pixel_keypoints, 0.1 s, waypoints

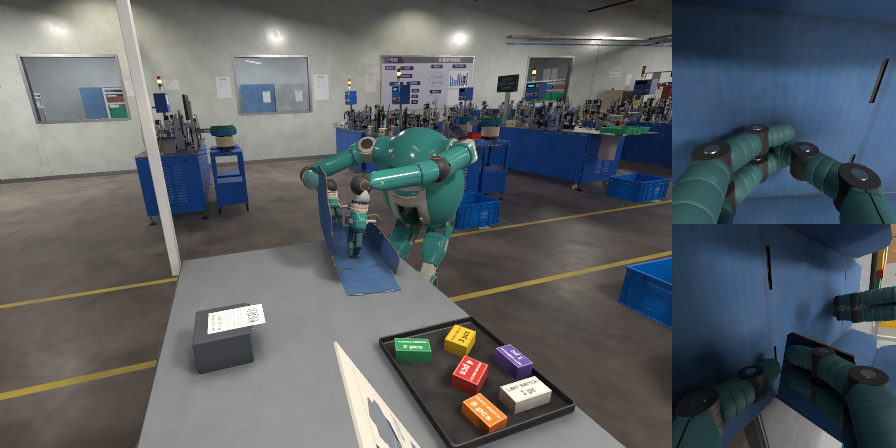R 5 29 1351, 15 80 -57, 7 -59 -81, 5, tips 0 -11 146, 12 10 146, -12 10 147. L 63 102 1178, -8 98 19, 18 20 -96, 0, tips 0 1 142, 12 0 143, -12 -1 145. Base. Camera 1304, -3 -94 -33

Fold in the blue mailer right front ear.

R491472516495510521496503514t500500500i500500500m500500499 L521498502518551503517549502t500481488i500514494m500516491 B500500500
